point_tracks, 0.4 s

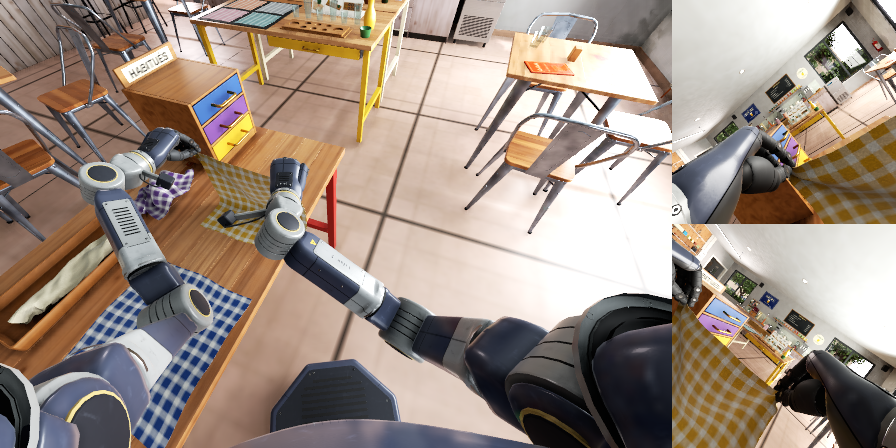R -121 -110 620, -3 -7 100, -4 -100 -7, 0, tips 16 48 124, 23 54 127, 3 46 125, -13 47 122, -28 49 109. L -392 -197 683, 15 -6 99, -18 98 8, 0, tips 16 -50 123, 25 -55 126, 4 -46 123, -12 -43 120, -28 -49 109. Base. Head -6 54. Camera 661, 0 -58 -81
0: (276.4, 172.5, 0.500)
1: (286.3, 182.9, 0.621)
2: (285.9, 174.8, 0.619)
3: (0.016, 0.048, 0.124)
4: (0.023, 0.054, 0.127)
5: (0.003, 0.046, 0.125)
6: (-0.013, 0.047, 0.122)
7: (-0.028, 0.049, 0.109)
10: (153.7, 139.1, 0.565)
11: (191.2, 154.9, 0.684)
12: (192.1, 147.5, 0.682)
13: (0.016, -0.050, 0.123)
14: (0.025, -0.055, 0.126)
15: (0.004, -0.046, 0.123)
16: (-0.012, -0.043, 0.120)
17: (-0.028, -0.049, 0.109)
base: (0.000, 0.000, 0.000)
head: (-0.098, 0.949)

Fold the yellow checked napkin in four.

0: (287.0, 170.3, 0.544)
1: (294.4, 182.1, 0.664)
2: (294.1, 174.6, 0.663)
3: (0.019, 0.075, 0.110)
4: (0.018, 0.031, 0.117)
5: (0.005, 0.039, 0.120)
10: (172.1, 139.9, 0.608)
11: (203.9, 156.1, 0.727)
12: (205.1, 149.3, 0.726)
13: (0.018, -0.072, 0.111)
14: (0.019, -0.040, 0.119)
15: (0.005, -0.042, 0.121)
